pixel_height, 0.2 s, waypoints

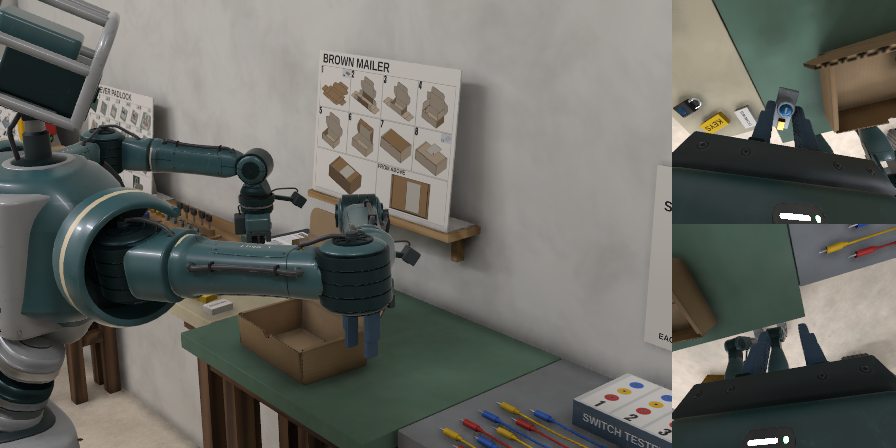R 24 627 1383, 0 100 0, 58 0 -82, 40. L -165 657 1817, 0 100 0, 10 0 -99, 25. Base. Camera 768, -1 30 95, 100 2 0

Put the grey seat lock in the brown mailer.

R361343141 L284283108500453500492 B500500500
